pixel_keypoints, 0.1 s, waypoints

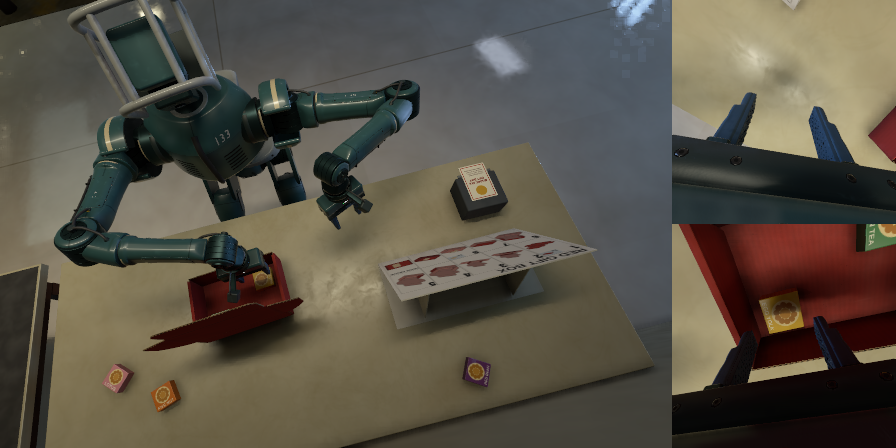R -225 138 896, 10 38 92, -95 31 -3, 64. L 31 -19 885, 20 48 86, -80 59 -14, 60. Base. Camera 962, -10 -36 -93

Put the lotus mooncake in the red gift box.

R378567457413576463383592462 L502451500499501500522476500 B500499500
